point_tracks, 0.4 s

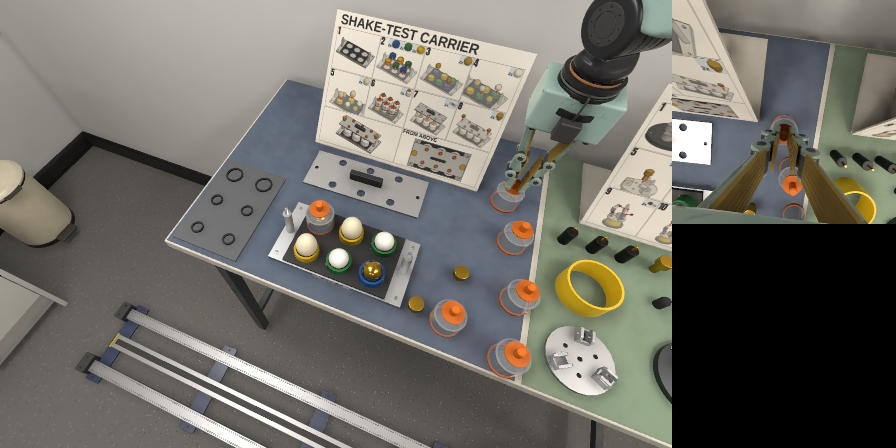R 391 -94 757, 0 52 86, 92 33 -20, 15. Base. Camera 680, 0 -52 -86
0: (547.0, 138.3, 0.654)
1: (509.8, 176.3, 0.760)
2: (526.5, 181.4, 0.753)
base: (0.000, 0.000, 0.000)

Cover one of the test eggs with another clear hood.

0: (551.5, 131.8, 0.639)
1: (514.4, 171.9, 0.745)
2: (528.5, 176.1, 0.739)
